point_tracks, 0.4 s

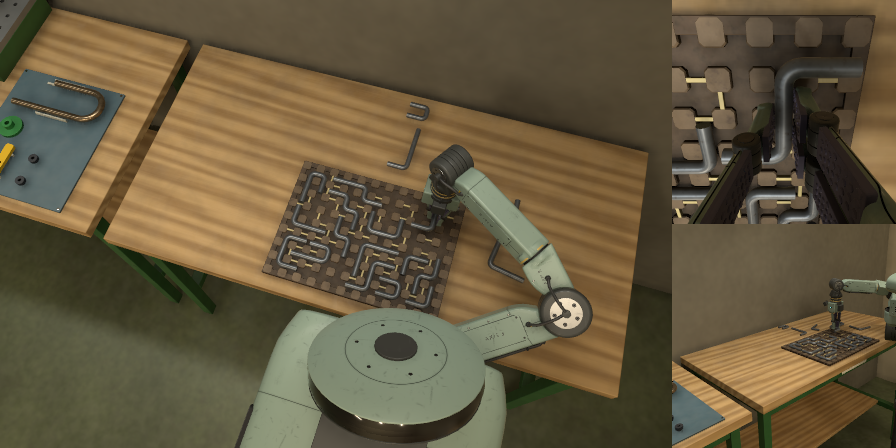R 248 -24 1393, 3 39 92, 95 27 -15, 13. Base. Camera 1332, -3 -39 -92
0: (441.9, 191.8, 1.283)
1: (428.5, 211.5, 1.396)
2: (441.5, 215.1, 1.391)
base: (0.000, 0.000, 0.000)

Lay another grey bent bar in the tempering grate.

0: (441.5, 192.4, 1.287)
1: (430.6, 212.6, 1.399)
2: (438.7, 214.9, 1.396)
